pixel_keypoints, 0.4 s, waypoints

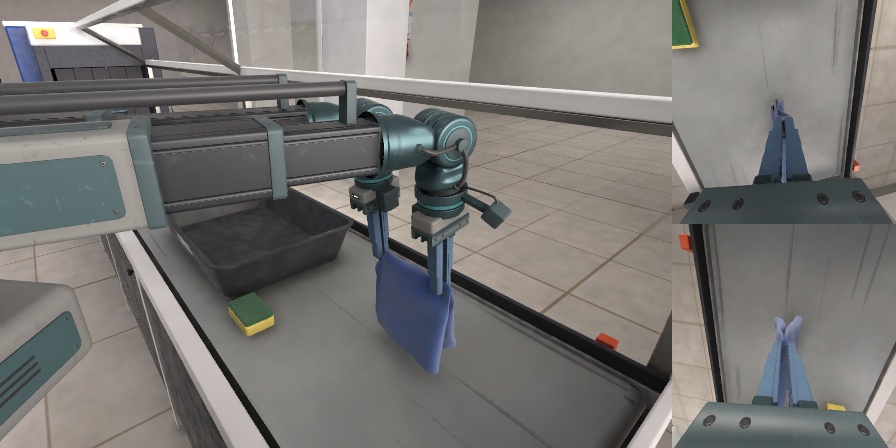R 164 94 598, 14 85 50, -79 40 -47, 8. L 82 47 699, 14 85 51, 79 -41 47, 4. Camera 529, -1 -91 -42

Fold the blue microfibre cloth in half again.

R592491493599581495589592500 L528451495543530499530542496
